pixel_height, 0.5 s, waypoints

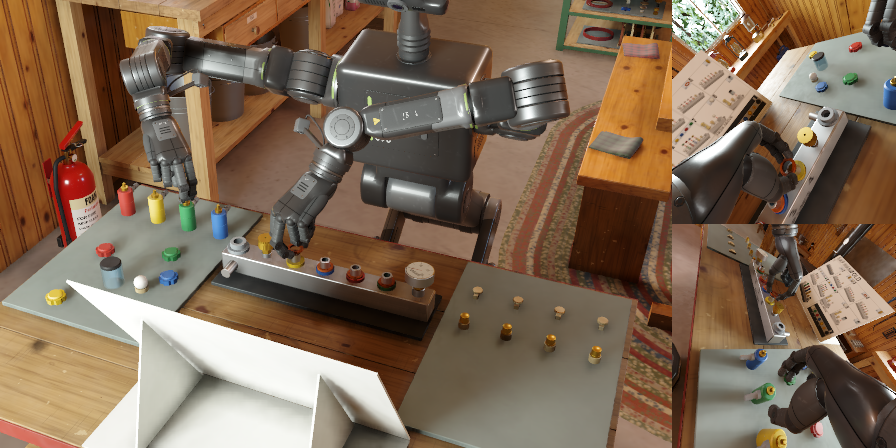R -292 798 1315, 1 100 0, 46 -1 -89, 43, tips 15 18 124, 24 75 125, 6 75 125, -10 40 66, -22 39 59. L -71 809 1143, 0 100 0, 77 0 64, 20, tips 16 -28 124, 24 -62 126, 6 -63 125, -10 -43 56, -22 -42 51. Base. Camera 896, 0 56 83, 100 0 0

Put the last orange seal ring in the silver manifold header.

R180187099t500499500i500500500m500500500l500500500 L293246083500500500485t501487497i499507498m500506498r500500500l501500500 B500500500
